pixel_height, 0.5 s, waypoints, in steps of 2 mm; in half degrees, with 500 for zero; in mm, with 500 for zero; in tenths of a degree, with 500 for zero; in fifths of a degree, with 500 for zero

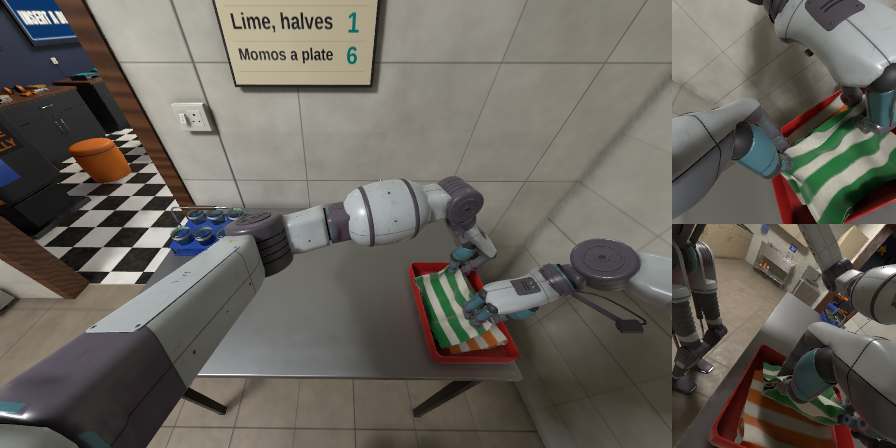R 349 543 236, -15 99 0, -99 -15 3, 0, tips 16 47 152, 26 64 154, 7 66 155. L 356 542 389, -14 99 0, -99 -14 3, 0, tips 23 -46 154, 30 -65 156, 6 -61 154. Base. Head 0 43. Camera 1502, 0 68 73, 100 0 0

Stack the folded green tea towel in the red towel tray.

R487324470499499511500t506503498i504504499m499506498 L464271471501500511500t499495497i499498498m500489500 B500500500
